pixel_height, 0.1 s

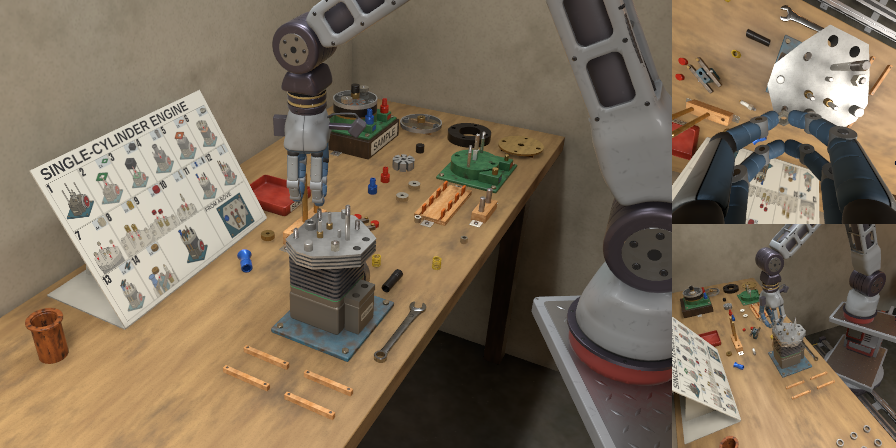R -44 545 998, 0 100 1, -11 1 -99, 8, tips 18 -12 146, 18 12 146, -18 6 143, -18 -6 144. Base. Camera 761, 0 52 86, 100 0 0

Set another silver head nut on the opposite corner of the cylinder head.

R308200203500500500492t500510496i500487495m500494497r500506497
